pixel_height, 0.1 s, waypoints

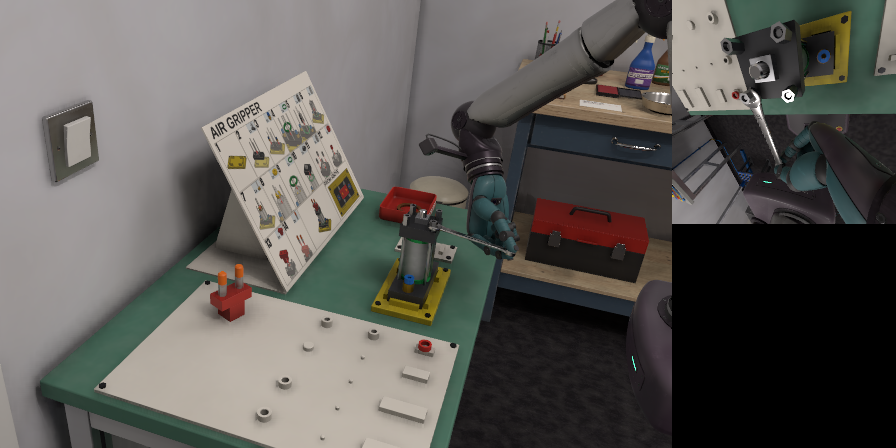R 296 467 857, 35 14 -93, -16 98 8, 0, tips 15 41 124, 16 54 125, 6 45 63, -10 43 56, -22 42 51. Base. Camera 588, 3 46 89, 100 -6 0

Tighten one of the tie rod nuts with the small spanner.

R505256121500524500500t501512496i502488495m500500500r500499500l500500500 B500500501
